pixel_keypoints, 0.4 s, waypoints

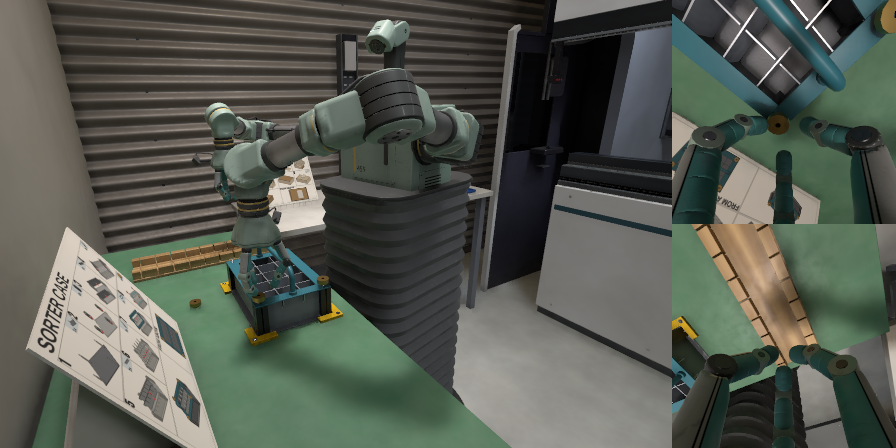R -341 -91 1173, 2 95 32, 45 -29 84, 14, tips 0 -15 147, 13 7 147, -13 7 146. L -155 122 752, 2 95 31, 98 -8 19, 37, tips 0 26 146, 23 -13 146, -23 -13 146. Base. Camera 472, -3 -95 -32

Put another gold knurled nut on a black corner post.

R390401500391457503396455497t500501500i501500500m499500500 L488455442502538464477552424t500499500i500500500m501500500 B500500500
